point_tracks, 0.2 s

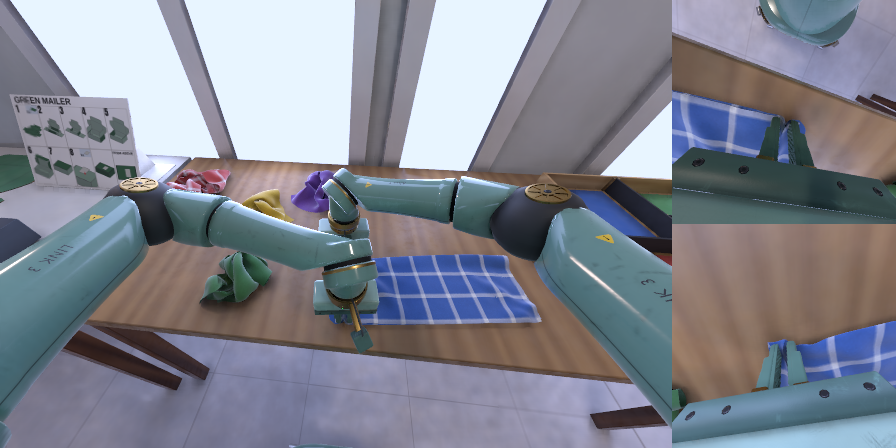R 17 89 588, 0 73 68, 100 -1 2, 10. L 17 196 481, 0 67 74, -100 2 -1, 13. Base. Head 5 45. Camera 494, 0 -71 -71
0: (342.8, 223.7, 0.506)
1: (335.8, 257.6, 0.588)
2: (347.4, 257.4, 0.589)
10: (344.8, 290.0, 0.392)
11: (335.5, 315.7, 0.480)
12: (350.8, 315.4, 0.481)
base: (0.000, 0.000, 0.000)
head: (0.086, 0.787)

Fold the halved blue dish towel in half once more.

0: (343.0, 224.8, 0.511)
1: (331.0, 258.5, 0.592)
2: (353.0, 258.2, 0.592)
10: (344.5, 291.1, 0.395)
11: (330.0, 317.0, 0.483)
12: (355.3, 316.3, 0.484)
head: (0.087, 0.788)
